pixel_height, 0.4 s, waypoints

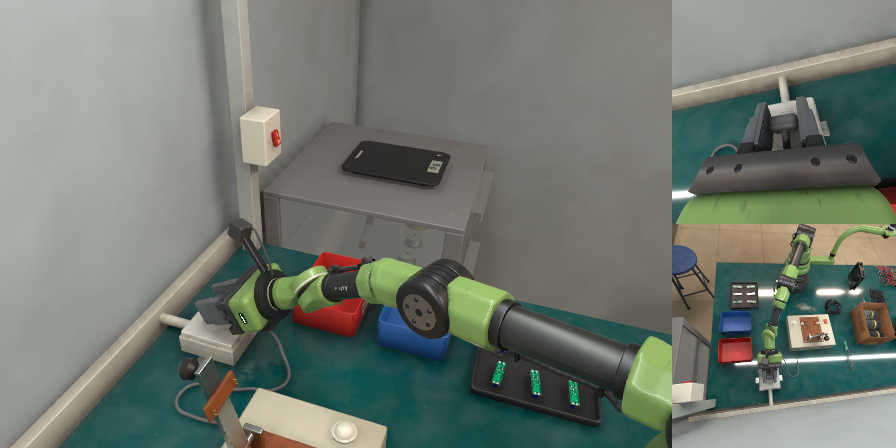R -167 531 621, -83 44 35, 38 0 92, 31. Camera 602, 1 53 85, 100 -2 0

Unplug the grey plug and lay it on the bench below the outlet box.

R215299078500500500469
